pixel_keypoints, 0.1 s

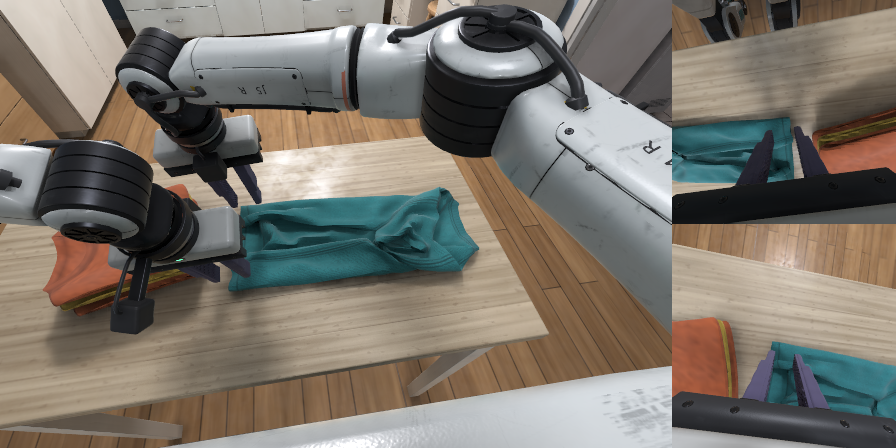R -161 -48 547, 6 40 91, 99 -17 1, 31. L -163 71 472, 5 37 93, -99 17 -1, 36. Base. Head -8 54. Camera 1275, 0 -59 -81

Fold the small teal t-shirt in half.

R379415538391474532422466532 L360544534378580526413571526 B500500500
